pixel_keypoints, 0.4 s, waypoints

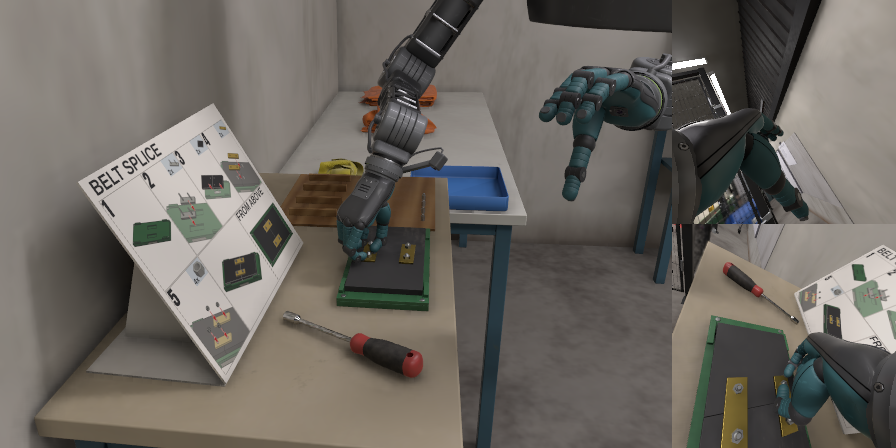R 53 56 1029, 4 88 47, -69 36 -63, 5, tips 17 33 106, 18 62 108, 7 44 73, -10 41 65. L 228 -71 609, -53 78 -33, 40 58 71, 96, tips 15 12 123, 21 -106 124, 4 -106 125, -13 -107 122. Base. Camera 479, -2 -92 -39

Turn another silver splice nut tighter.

R529440496541528506519548486t497477512i497526515m499500501r500500500 Lt500500500i500500500m500500500 B500500500
